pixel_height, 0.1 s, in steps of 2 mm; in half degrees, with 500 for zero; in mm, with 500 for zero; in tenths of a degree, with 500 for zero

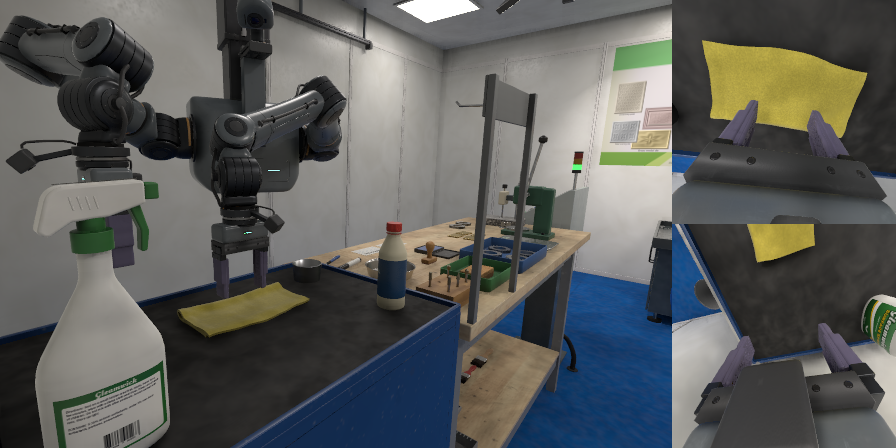R -331 141 522, 0 100 0, 70 0 -71, 94. L -177 244 664, 0 100 1, -70 0 -71, 70. Base. Camera 1254, 0 18 98, 100 -2 0

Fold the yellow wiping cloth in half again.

L241287501500500500503 B500500500
